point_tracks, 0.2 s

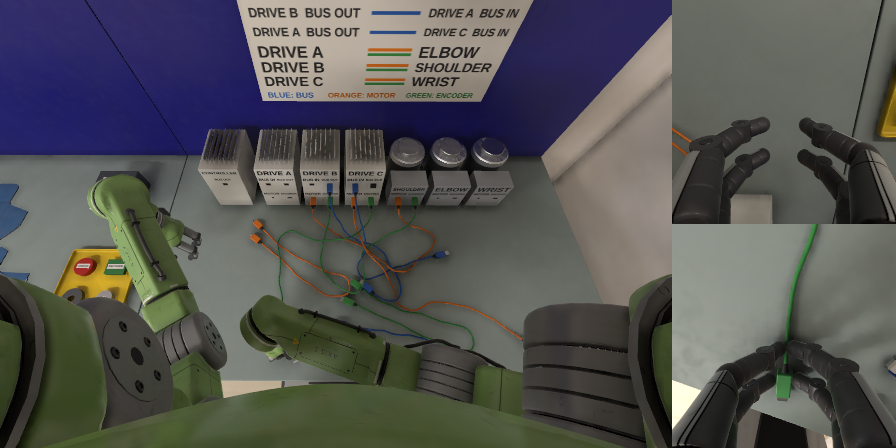R -118 297 736, 1 49 87, 89 -40 22, 0, tips 18 -5 149, 18 10 149, -18 15 147, -18 -17 147. L -395 67 759, 0 45 89, -100 -1 0, 28, tips 19 22 147, 18 -22 147, -18 -22 147, -18 23 147. Base. Head 0 62. Camera 1646, 0 -47 -88
0: (280.0, 333.6, 0.631)
1: (284.5, 343.1, 0.734)
2: (291.8, 339.2, 0.738)
3: (0.018, -0.005, 0.149)
4: (0.018, 0.010, 0.149)
5: (-0.018, 0.015, 0.147)
6: (-0.018, -0.017, 0.147)
10: (157.5, 228.7, 0.652)
11: (173.0, 248.8, 0.759)
12: (191.7, 248.9, 0.759)
13: (0.019, 0.022, 0.147)
14: (0.018, -0.022, 0.147)
15: (-0.018, -0.022, 0.147)
16: (-0.018, 0.023, 0.147)
base: (0.000, 0.000, 0.000)
head: (0.002, 1.080)

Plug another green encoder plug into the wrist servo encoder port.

0: (280.2, 333.6, 0.633)
1: (284.7, 343.3, 0.736)
2: (292.1, 339.4, 0.740)
3: (0.018, 0.027, 0.127)
4: (0.018, -0.031, 0.118)
5: (-0.018, -0.024, 0.121)
6: (-0.018, 0.024, 0.121)
10: (157.5, 228.6, 0.653)
11: (172.9, 248.8, 0.760)
12: (191.7, 248.9, 0.760)
14: (0.018, -0.021, 0.147)
15: (-0.018, -0.023, 0.147)
